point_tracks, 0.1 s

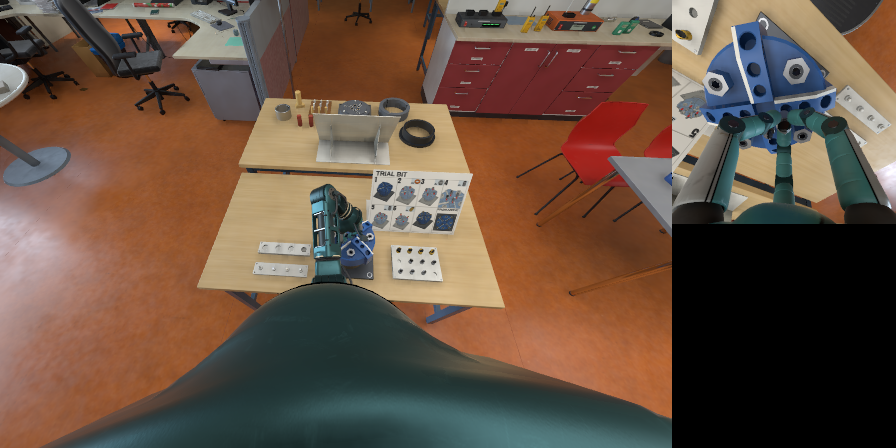R 38 43 837, 0 52 85, -100 4 -2, 10, tips 0 -13 152, 12 7 152, -12 7 152. Camera 959, 0 -53 -85
0: (346.5, 216.9, 0.735)
1: (349.3, 234.3, 0.837)
2: (341.2, 234.6, 0.837)
3: (0.000, -0.013, 0.152)
4: (0.012, 0.007, 0.152)
5: (-0.012, 0.007, 0.152)

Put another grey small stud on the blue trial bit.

0: (346.1, 218.0, 0.741)
1: (347.4, 235.2, 0.844)
2: (342.1, 235.4, 0.843)
3: (0.000, -0.002, 0.147)
4: (-0.002, -0.002, 0.144)
5: (0.002, -0.001, 0.144)
